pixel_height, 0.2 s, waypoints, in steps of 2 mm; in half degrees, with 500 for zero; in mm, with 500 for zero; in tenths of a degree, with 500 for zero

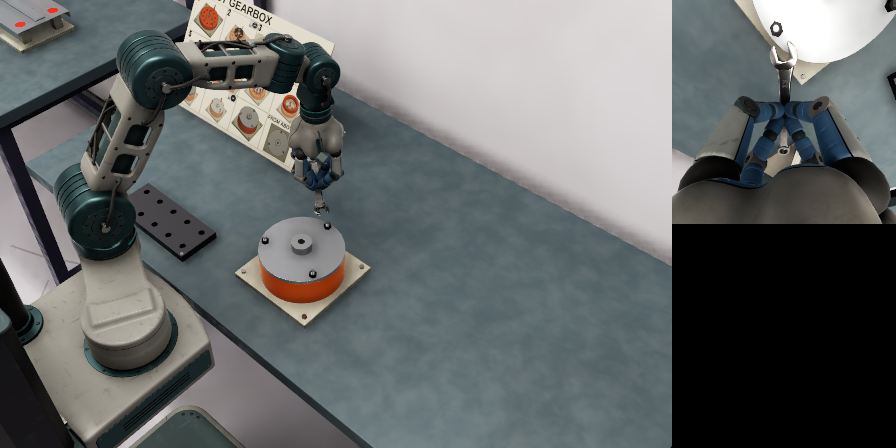R -34 989 1078, 0 100 -1, -79 0 61, 7, tips 0 -13 157, 14 0 158, 0 13 158, -12 0 158. Base. Camera 1966, 0 72 69, 100 0 0

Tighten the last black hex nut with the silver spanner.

R317182482500499499493t500521487i466500476m500469478r532500477
